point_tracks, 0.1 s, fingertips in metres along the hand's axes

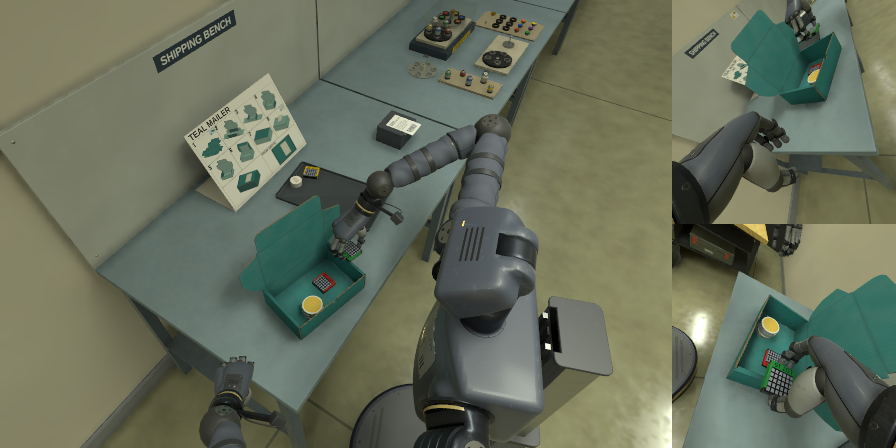R 39 75 1268, 1 64 77, -84 43 -34, 47, tips 15 14 124, 24 75 126, 7 77 125, -10 43 56, -22 42 51. L -208 371 1015, -9 49 87, -3 87 -50, 40, tips 14 -19 124, 21 -74 126, 4 -74 125, -13 -75 121, -27 -77 109. Base. Camera 1152, -1 -63 -77
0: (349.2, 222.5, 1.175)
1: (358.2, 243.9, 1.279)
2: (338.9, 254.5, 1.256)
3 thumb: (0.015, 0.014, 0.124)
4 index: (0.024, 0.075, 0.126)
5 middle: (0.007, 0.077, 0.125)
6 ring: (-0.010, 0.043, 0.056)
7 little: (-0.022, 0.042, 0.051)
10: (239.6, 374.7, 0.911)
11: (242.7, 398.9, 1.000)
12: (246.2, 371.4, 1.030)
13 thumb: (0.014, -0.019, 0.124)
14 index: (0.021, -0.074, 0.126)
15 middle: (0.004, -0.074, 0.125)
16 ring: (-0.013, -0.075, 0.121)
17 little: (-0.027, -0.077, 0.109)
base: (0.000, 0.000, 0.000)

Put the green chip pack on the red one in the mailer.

0: (337.4, 229.9, 1.165)
1: (344.5, 251.4, 1.268)
2: (330.6, 261.2, 1.247)
3 thumb: (0.015, 0.025, 0.123)
4 index: (0.023, 0.069, 0.125)
5 middle: (0.006, 0.072, 0.125)
10: (239.5, 374.7, 0.911)
11: (242.6, 398.7, 1.000)
12: (246.1, 371.4, 1.030)
13 thumb: (0.015, -0.019, 0.124)
14 index: (0.021, -0.074, 0.125)
17 little: (-0.028, -0.077, 0.109)
